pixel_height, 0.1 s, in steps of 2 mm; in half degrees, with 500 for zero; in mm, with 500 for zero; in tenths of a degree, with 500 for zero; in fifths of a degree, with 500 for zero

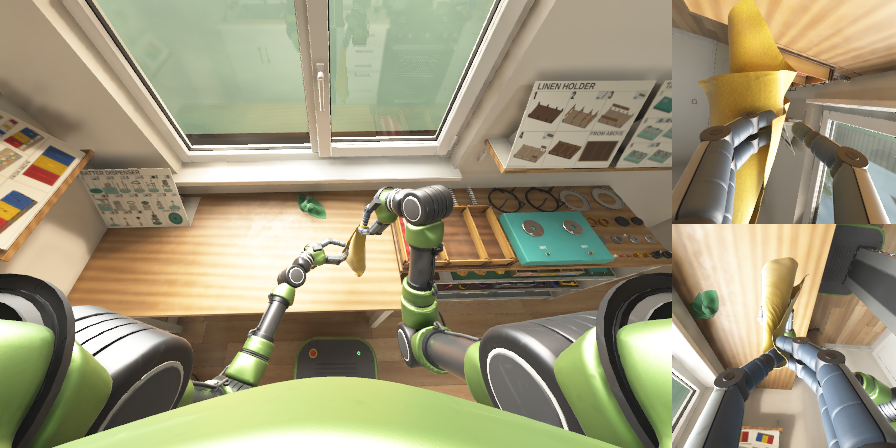R 86 563 338, -37 93 0, 17 7 -98, 0, tips 0 -5 145, 12 0 146, -12 3 148. L 30 783 374, 89 30 33, -37 7 93, 17, tips 0 17 146, 12 -17 147, -12 -17 147. Base. Head 0 58. Camera 1779, 0 85 53, 100 0 0

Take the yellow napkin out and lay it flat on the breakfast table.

R364227608500500500500t500529480i500477486m500474485 L344248497500500500491t500494500i500505500m500505500 B500500500
